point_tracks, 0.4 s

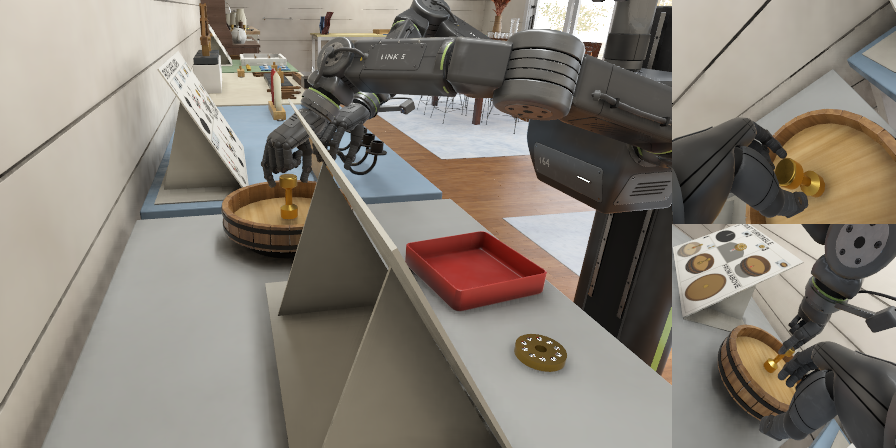R 6 -116 898, -22 96 14, -58 -2 -81, 44, tips 13 11 105, 18 67 106, 4 67 105, -11 68 102, -23 70 92. L -80 -76 801, -1 91 41, 89 -18 42, 28, tips 12 -11 104, 13 -68 105, 6 -37 62, -8 -34 55, -18 -32 50. Base. Camera 366, 1 -91 -41
0: (352.7, 96.6, 0.882)
1: (347.6, 162.8, 0.924)
2: (328.0, 158.7, 0.873)
3: (0.013, 0.011, 0.105)
4: (0.018, 0.067, 0.106)
5: (0.004, 0.067, 0.105)
6: (-0.011, 0.068, 0.102)
7: (-0.023, 0.070, 0.092)
10: (284.8, 104.6, 0.752)
11: (300.5, 175.6, 0.811)
12: (273.5, 179.6, 0.790)
13: (0.012, -0.011, 0.104)
14: (0.013, -0.068, 0.105)
15: (0.006, -0.037, 0.062)
16: (-0.008, -0.034, 0.055)
17: (-0.018, -0.032, 0.050)
base: (0.000, 0.000, 0.000)

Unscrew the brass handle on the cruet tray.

0: (352.7, 96.6, 0.881)
1: (347.7, 162.8, 0.924)
2: (328.0, 158.7, 0.872)
3: (0.012, 0.011, 0.105)
4: (0.018, 0.068, 0.105)
5: (0.004, 0.068, 0.105)
6: (-0.010, 0.067, 0.102)
10: (284.7, 104.4, 0.752)
11: (301.3, 176.4, 0.806)
12: (272.8, 178.4, 0.795)
